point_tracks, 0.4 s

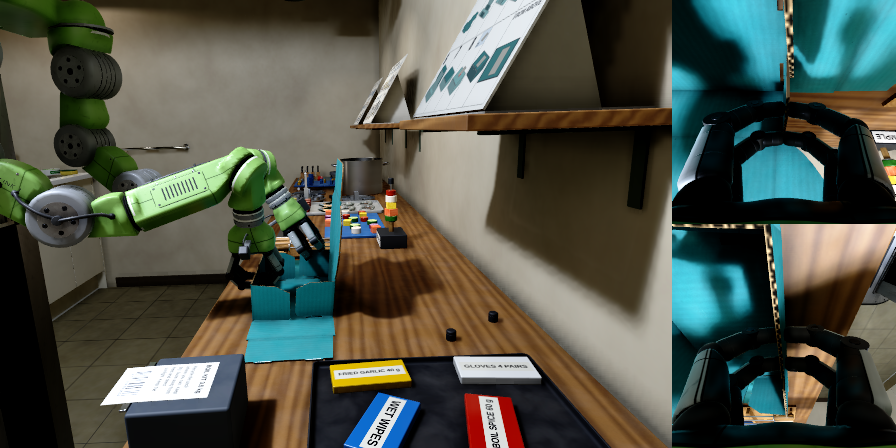R -165 131 941, 4 91 42, -100 5 -2, 0, tips 18 -8 128, 18 7 127, -18 7 127, -18 -8 129. L -44 72 1074, 55 81 19, -3 -21 98, 0, tips 18 8 130, 18 -6 131, -18 -6 130, -18 5 130. Base. Camera 361, -3 -98 -21
0: (250.3, 234.2, 0.891)
1: (261.7, 284.7, 0.942)
2: (252.3, 285.2, 0.941)
3: (0.018, -0.008, 0.128)
4: (0.018, 0.007, 0.127)
5: (-0.018, 0.007, 0.127)
6: (-0.018, -0.008, 0.129)
10: (288.3, 212.4, 1.052)
11: (316.9, 251.8, 1.084)
12: (316.8, 254.1, 1.064)
13: (0.018, 0.008, 0.130)
14: (0.018, -0.006, 0.131)
15: (-0.018, -0.006, 0.130)
16: (-0.018, 0.005, 0.130)
base: (0.000, 0.000, 0.000)

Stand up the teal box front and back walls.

0: (250.4, 240.3, 0.893)
1: (261.2, 290.7, 0.943)
2: (251.7, 291.1, 0.943)
3: (0.018, 0.002, 0.121)
4: (0.018, -0.013, 0.116)
5: (-0.018, -0.011, 0.116)
6: (-0.018, 0.013, 0.114)
10: (294.1, 213.3, 1.052)
11: (305.6, 259.5, 1.087)
12: (305.5, 262.0, 1.068)
13: (0.018, 0.003, 0.126)
14: (0.018, 0.007, 0.122)
15: (-0.018, 0.006, 0.124)
16: (-0.018, -0.006, 0.124)
